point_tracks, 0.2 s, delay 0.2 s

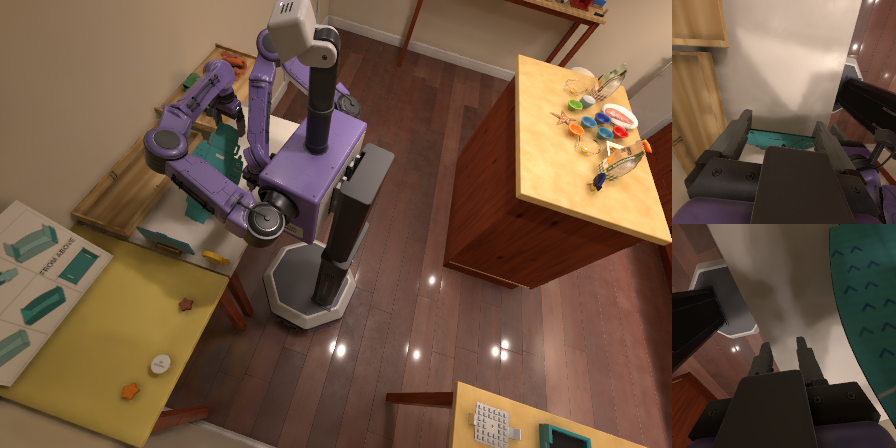R -305 -129 1177, -22 44 87, -87 -48 2, 36. L -382 -350 1098, -13 50 86, 90 43 -11, 87. Base. Camera 1865, 13 -49 -86
0: (256.3, 171.6, 1.073)
1: (262.7, 193.1, 1.177)
2: (250.2, 186.2, 1.178)
10: (223.3, 98.2, 0.995)
11: (242.2, 132.1, 1.092)
12: (216.9, 120.5, 1.104)
base: (0.000, 0.000, 0.000)

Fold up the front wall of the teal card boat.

0: (256.9, 172.0, 1.076)
1: (261.7, 193.0, 1.181)
2: (249.3, 185.8, 1.179)
10: (239.0, 111.4, 1.110)
11: (254.4, 140.6, 1.208)
12: (232.2, 130.3, 1.219)
base: (0.000, 0.000, -0.001)
